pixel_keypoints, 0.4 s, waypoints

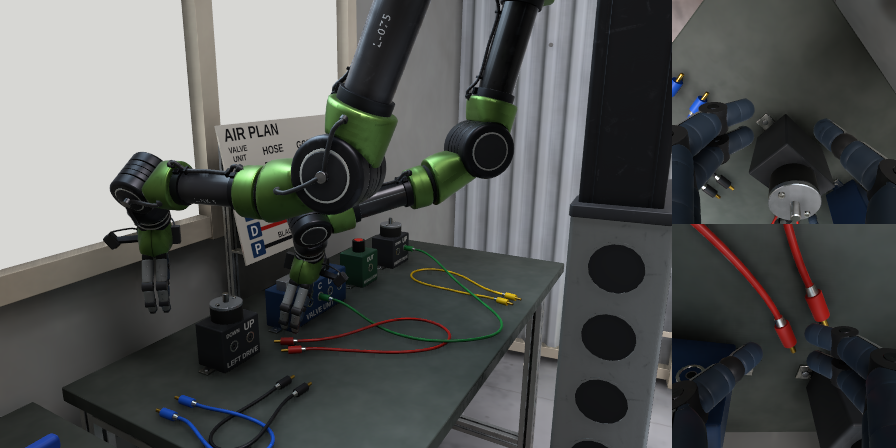R -82 193 1098, -23 95 23, -26 17 -95, 32, tips 0 -25 146, 12 24 147, -12 25 147. L -315 133 987, 1 97 26, -15 -25 96, 45, tips 0 32 146, 12 -30 147, -12 -30 147. Base. Camera 516, -2 -97 -25

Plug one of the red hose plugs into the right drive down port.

R456569501457648495451658510t500508498i500493498m500494499 L320513500329597503322619497t500500500i500500500m500500500 B500500500
